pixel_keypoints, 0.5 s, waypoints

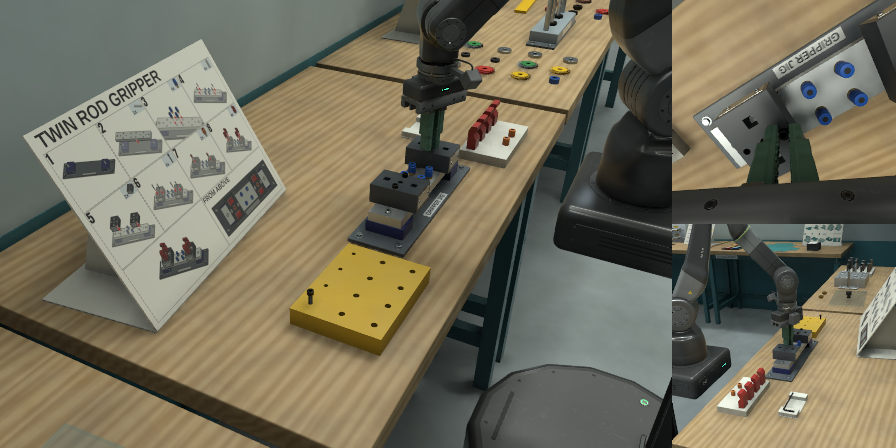R 168 -146 1210, -1 85 53, -80 30 -51, 9. Base. Camera 616, 1 -85 -53

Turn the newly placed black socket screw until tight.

R598280500597379491587375510 B500500500
